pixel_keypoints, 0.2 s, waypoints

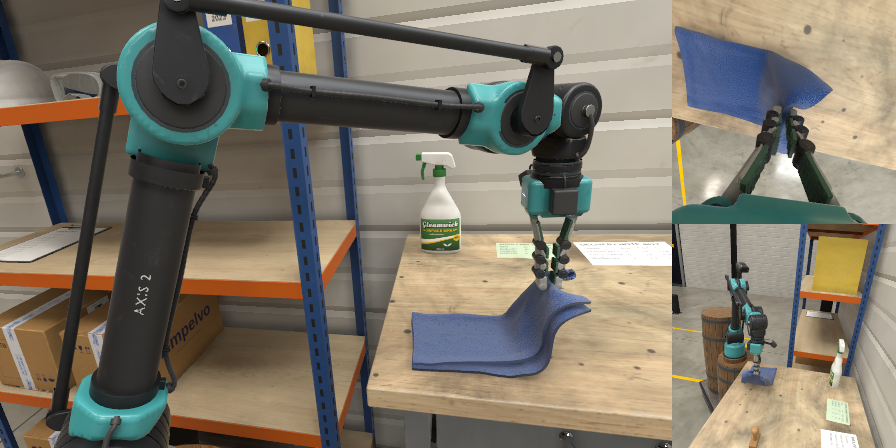R 337 84 648, 9 95 30, 98 -3 -20, 7. Camera 1333, -9 -95 -30

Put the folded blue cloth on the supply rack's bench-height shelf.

R689433497678543496693543498
